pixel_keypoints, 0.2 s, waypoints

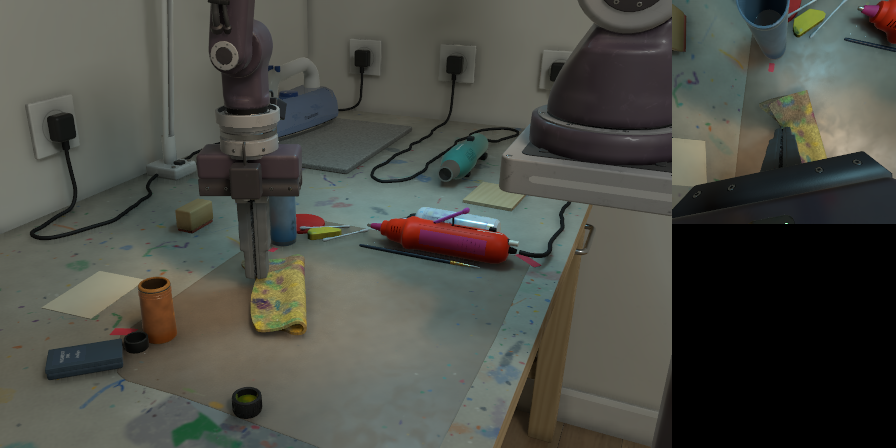R -94 50 796, 1 92 38, 100 1 -4, 2. Camera 381, -1 -92 -38

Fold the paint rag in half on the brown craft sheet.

R415427504413567504428568505
